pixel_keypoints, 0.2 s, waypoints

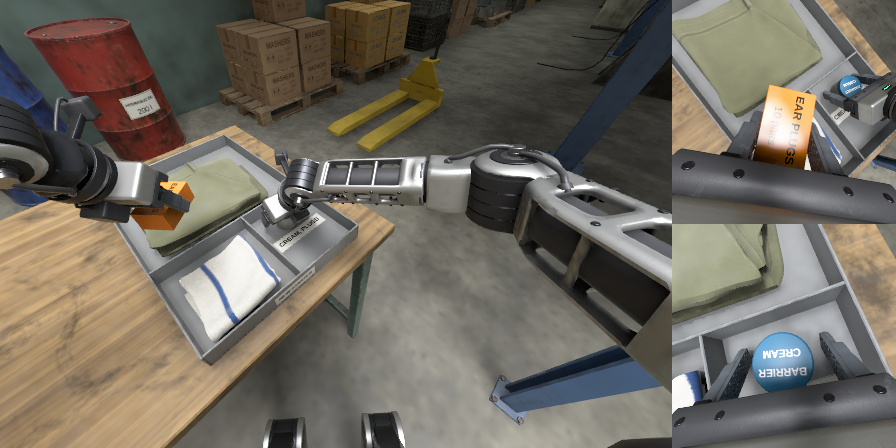R -129 -27 616, -36 22 90, 77 -48 43, 85. L -281 -32 413, 3 17 98, 100 4 -3, 51. Base. Head -3 49. Camera 474, 0 -66 -75

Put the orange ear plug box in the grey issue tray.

R457451472427492476464461478 L258431500349470500309468500 B500500500
